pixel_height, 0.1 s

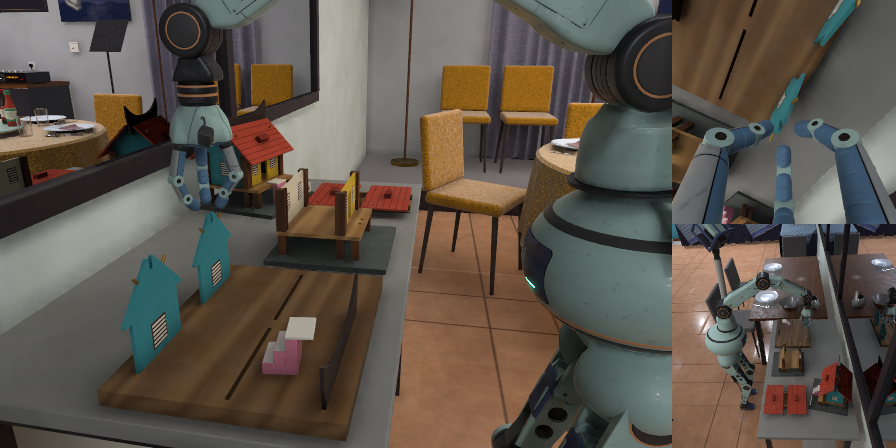R -208 228 769, 0 100 0, -98 0 19, 28, tips 0 -22 146, 19 11 146, -19 11 147. Base. Camera 388, 0 33 94, 100 0 0

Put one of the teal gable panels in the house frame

R207215130500500500499t500500500i499500500m500501499 B500500500
